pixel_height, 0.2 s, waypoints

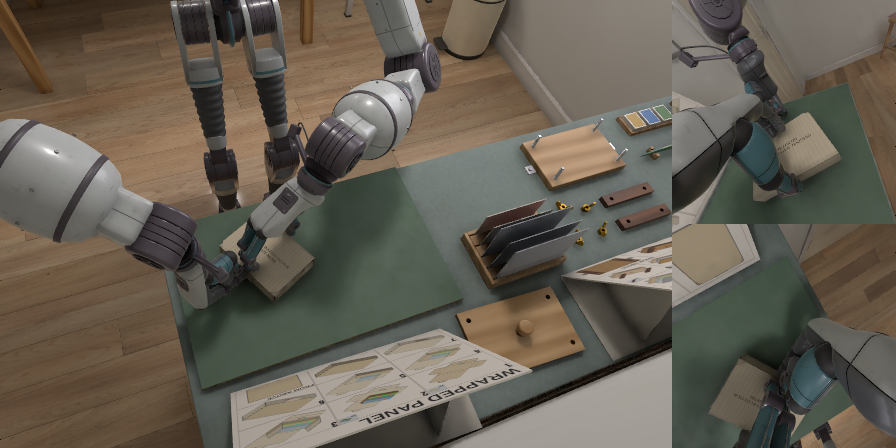R -119 895 397, 55 64 53, -43 76 -48, 0, tips 29 54 100, 25 62 154, 9 55 93. L -61 881 457, -9 99 -9, 69 13 71, 88, tips 22 -3 153, 30 -111 154, 6 -112 154. Base. Camera 940, 7 86 50, 100 -8 0

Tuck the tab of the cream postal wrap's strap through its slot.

R238272042500500500500t500500500i499504501m500500500 L269244055500500500485t501492501i500500500m500501501 B500500500
